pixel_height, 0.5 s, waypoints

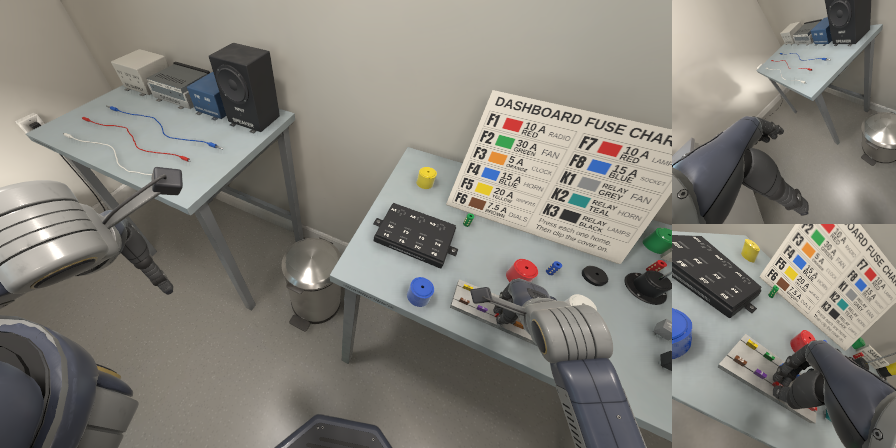R 339 594 249, 1 100 2, 46 -2 89, 2, tips 15 37 126, 24 55 126, 6 54 127, -10 40 66, -22 39 60. L -285 392 247, 7 100 7, 71 0 -71, 96, tips 15 12 123, 21 -106 124, 4 -106 125, -13 -107 122, -28 -104 102. Base. Camera 626, 0 77 63, 100 0 0

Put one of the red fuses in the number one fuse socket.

R498295069500500500498t501512495i498496497m500495496r500500495l502501495 L147261233
